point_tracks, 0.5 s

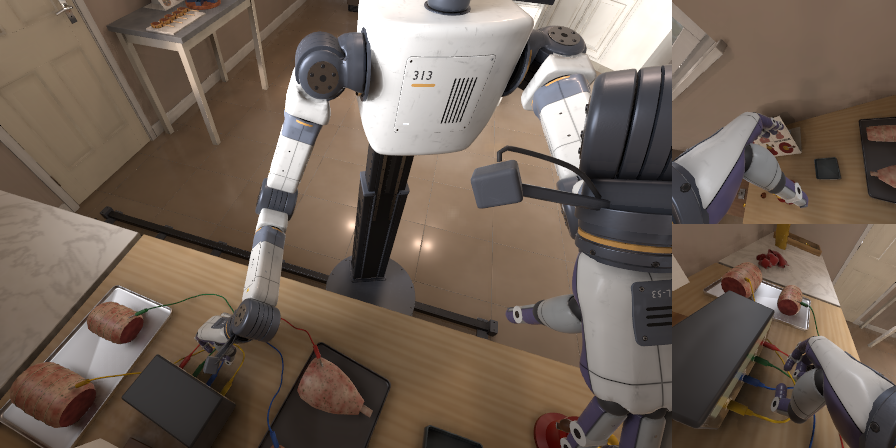R -281 310 730, -15 80 58, -88 -37 28, 11, tips 17 28 107, 17 65 108, 7 44 72, -10 41 62, -22 40 57. L 191 140 283, -1 61 79, -8 -79 60, 96, tips 15 12 123, 21 -106 124, 4 -106 125, -13 -107 122, -28 -104 102. Base. Camera 848, 1 -61 -79
0: (211.6, 323.4, 0.660)
1: (221.1, 357.6, 0.726)
2: (210.9, 351.1, 0.735)
3: (0.017, 0.028, 0.107)
4: (0.017, 0.065, 0.108)
5: (0.007, 0.044, 0.072)
6: (-0.010, 0.041, 0.062)
7: (-0.022, 0.040, 0.057)
10: (652.0, 333.7, 0.188)
11: (516.0, 314.4, 0.319)
12: (578.8, 454.7, 0.248)
13: (0.015, 0.012, 0.123)
14: (0.021, -0.106, 0.124)
15: (0.004, -0.106, 0.125)
16: (-0.013, -0.107, 0.122)
17: (-0.028, -0.104, 0.102)
base: (0.000, 0.000, 0.000)

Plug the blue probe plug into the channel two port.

0: (223.9, 278.0, 0.694)
1: (229.2, 317.7, 0.751)
2: (219.1, 312.2, 0.759)
5: (0.007, 0.044, 0.074)
6: (-0.010, 0.041, 0.065)
7: (-0.021, 0.040, 0.059)
10: (650.9, 332.3, 0.188)
11: (515.6, 313.8, 0.319)
12: (578.3, 453.8, 0.249)
